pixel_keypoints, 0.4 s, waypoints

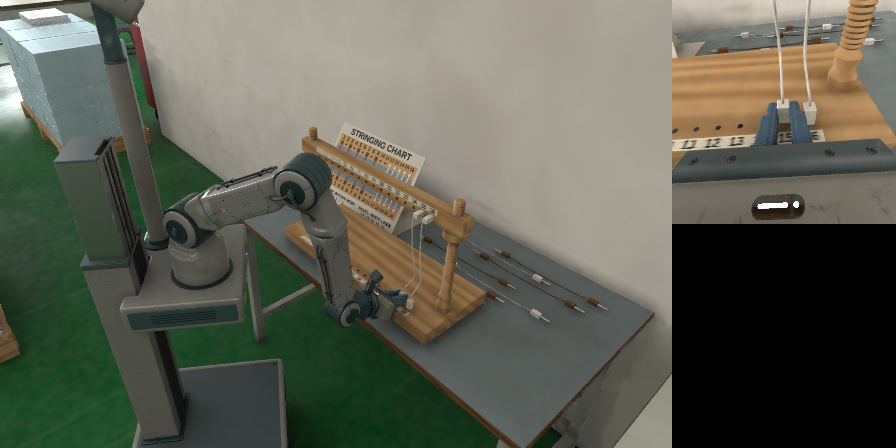R 176 197 1335, 72 -4 69, 64 42 -64, 13. Base. Camera 977, 0 -83 -55

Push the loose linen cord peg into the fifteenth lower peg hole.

R534620505560607501565612507 B500500500
